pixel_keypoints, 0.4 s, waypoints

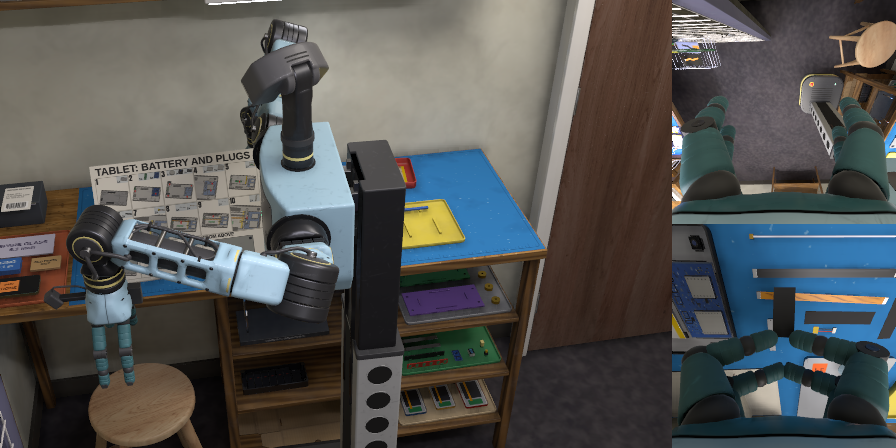R -214 -108 2394, 1 84 55, 98 -11 16, 9, tips 19 -13 110, 19 12 108, -19 6 107, -19 -6 107. L -342 195 1325, -1 81 59, -16 -58 80, 112, tips 19 66 131, 19 -66 131, -19 -66 131, -19 66 131. Base. Camera 2227, 1 -81 -59

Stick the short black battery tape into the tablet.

R362395490362452490370451489t500507495i500491494m500494496r500506496 L272596500 B500500500
